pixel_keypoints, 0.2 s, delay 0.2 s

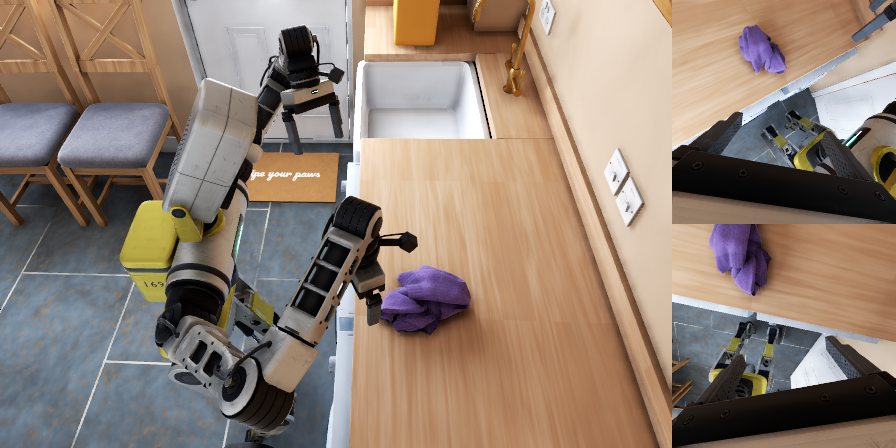R 43 126 902, 5 63 77, 37 70 -60, 110. L -38 -184 1082, 21 90 37, -73 40 -56, 110. Base. Camera 1998, -4 -64 -77

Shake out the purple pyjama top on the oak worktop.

R522543500509561500537644500 L515354499507449503532413524 B500500500
